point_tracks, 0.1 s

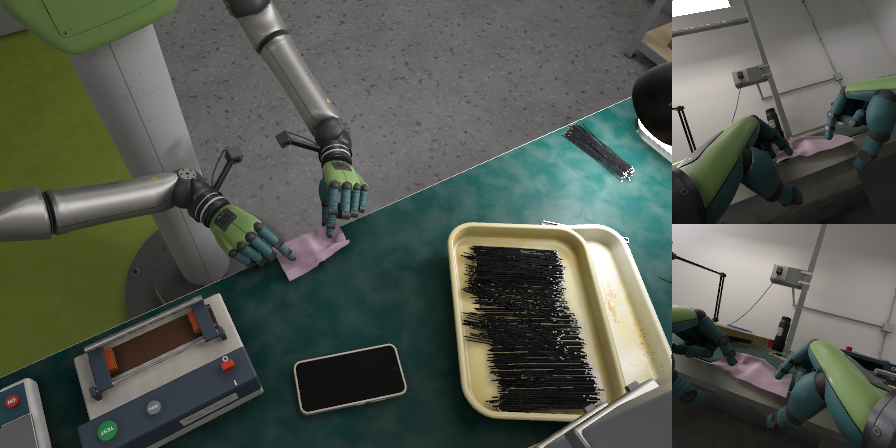R -89 57 884, 72 62 33, 32 13 -94, 38, tips 9 -2 124, 22 57 126, 6 45 63, -10 43 56, -22 42 51. L -8 11 917, -8 100 -4, -29 1 96, 38, tips 10 3 124, 21 -57 126, 6 -43 74, -10 -40 66, -21 -39 59. Camera 783, 2 -53 -85
0: (229.8, 212.9, 0.845)
1: (280.1, 252.7, 0.912)
2: (287.7, 258.9, 0.857)
3: (0.009, -0.002, 0.124)
4: (0.022, 0.057, 0.126)
5: (0.006, 0.045, 0.063)
6: (-0.010, 0.043, 0.056)
7: (-0.022, 0.042, 0.051)
10: (336.3, 163.1, 0.921)
11: (326.3, 229.0, 0.945)
12: (335.5, 229.0, 0.889)
13: (0.010, 0.003, 0.124)
14: (0.021, -0.057, 0.126)
15: (0.006, -0.043, 0.074)
16: (-0.010, -0.040, 0.066)
17: (-0.021, -0.039, 0.059)

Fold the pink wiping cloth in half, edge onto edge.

0: (227.2, 209.0, 0.862)
1: (278.7, 250.9, 0.918)
2: (284.8, 253.4, 0.863)
3: (0.008, -0.003, 0.124)
4: (0.021, 0.054, 0.125)
6: (-0.011, 0.043, 0.056)
10: (335.3, 162.3, 0.927)
11: (326.6, 228.3, 0.947)
12: (334.9, 227.3, 0.892)
13: (0.011, 0.003, 0.125)
14: (0.020, -0.054, 0.126)
